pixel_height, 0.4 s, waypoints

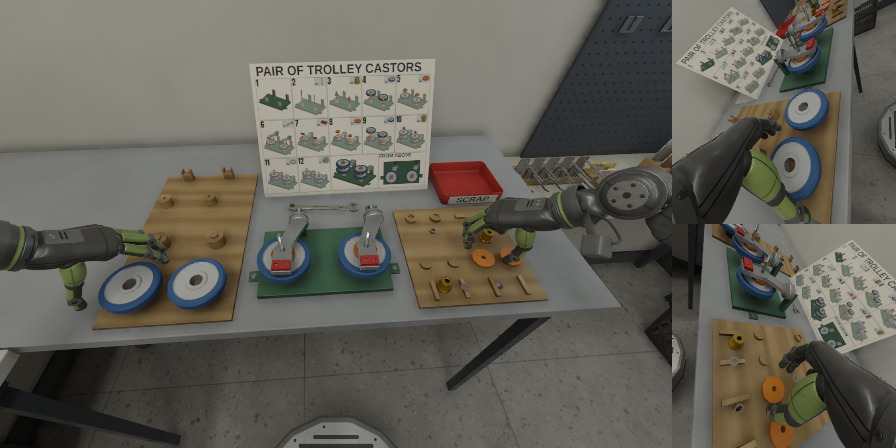R 297 445 333, -1 100 1, -81 -2 59, 56, tips 15 12 124, 24 82 126, 6 83 125, -10 40 66, -22 39 59. L -363 429 255, 0 100 1, -72 1 -69, 96, tips 15 19 119, 21 -113 120, 4 -114 121, -12 -114 117, -28 -111 97. Base. Head 0 48. Camera 490, 0 74 67, 100 0 0

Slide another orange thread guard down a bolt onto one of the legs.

R482255021501501500501t500500500i500500500m500499500r500500500l500500500 L123279061t500500500m500500500l500500500 B500500500 E501499
